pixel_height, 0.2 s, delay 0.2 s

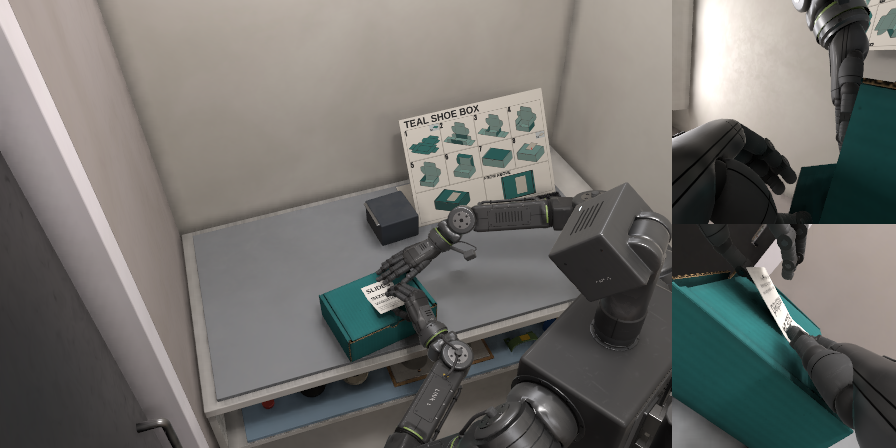R 83 1148 1046, -26 96 -9, -90 -28 -34, 25, tips 47 87 62, 22 120 81, 5 129 86, -15 122 82, -33 101 74. L 38 1079 933, -74 34 59, -9 81 -58, 24, tips 13 -18 104, 18 -55 105, 3 -55 105, -11 -55 102, -23 -57 92. Base. Camera 1203, -6 67 74, 100 9 0

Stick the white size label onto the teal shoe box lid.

R410281054500500499499t500500499i500500500m498502495r500500500l500501498 L398307128500500500499t498499501i500500501m500500501r500500500l500500500 B500500500
